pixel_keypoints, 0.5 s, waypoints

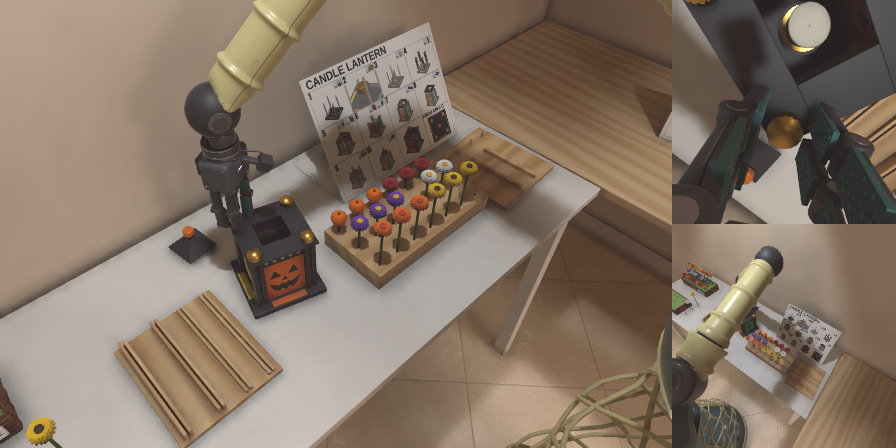R -191 -21 991, 1 69 73, -32 69 -65, 32. Base. Camera 878, 0 -69 -73

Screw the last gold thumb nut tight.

R388410500404475493394490508 B500500500
